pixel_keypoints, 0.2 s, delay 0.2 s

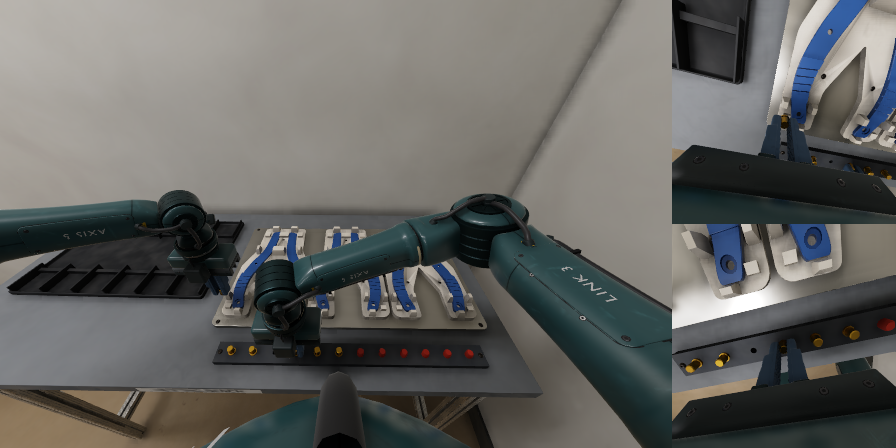R -82 252 449, 1 78 62, 100 1 -1, 10. L -258 145 502, -1 79 62, 100 2 0, 10. Base. Camera 1365, 0 -79 -62

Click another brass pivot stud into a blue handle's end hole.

R448629468452678474462678474 L366538500389595500380594500
